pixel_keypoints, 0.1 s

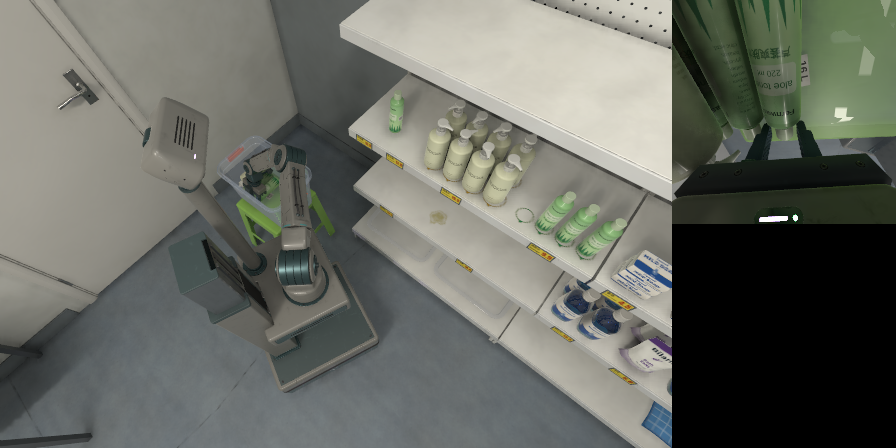R -389 -116 1697, -15 61 78, 76 57 -30, 35. Base. Camera 1890, -9 -46 -88

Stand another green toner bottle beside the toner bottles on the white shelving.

R418438503 B500500500
